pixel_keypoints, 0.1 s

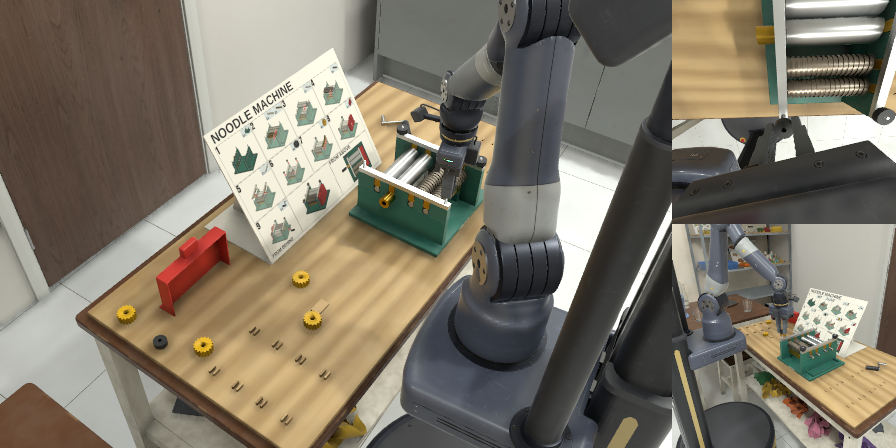R 221 -73 1332, -1 73 69, 35 -64 68, 24. Base. Camera 1791, 1 -73 -69

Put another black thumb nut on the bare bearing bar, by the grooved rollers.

R618373501609451507611442495 B500500500
